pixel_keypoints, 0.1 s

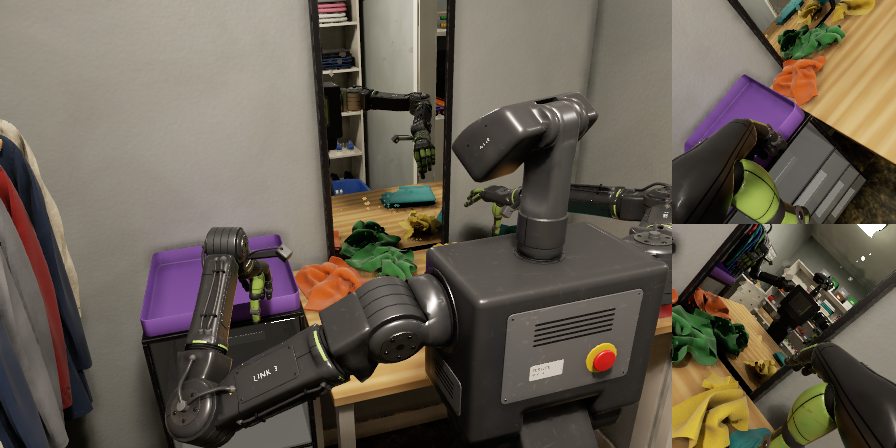R 424 -21 1484, -13 60 79, -57 -70 44, 96, tips 15 -12 123, 21 106 124, 4 106 125, -13 107 122, -28 104 102. L -161 174 1104, 6 92 40, -11 40 -91, 74, tips 15 -2 125, 21 -91 125, 4 -91 125, -12 -92 122, -27 -94 107. Base. Camera 1580, -6 -92 -40

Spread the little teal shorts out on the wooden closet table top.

R665452507663518498638477506t500500500i500500500m500500500r500500500l500500500 L418545500420638497430601502t500500500i500500500m500500500r500500500l500500500 B500500500
